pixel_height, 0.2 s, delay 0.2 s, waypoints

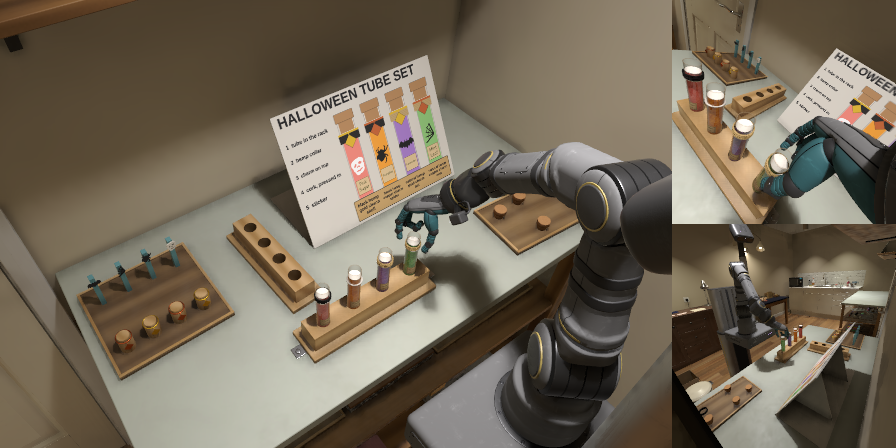R 146 811 696, -16 95 -27, -76 5 64, 28, tips 13 11 104, 13 68 106, 6 37 62. Base. Camera 960, 0 74 67, 100 0 0

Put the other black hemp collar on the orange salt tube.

R421226176501500500501t500500500i500501500m500500500 B500500500
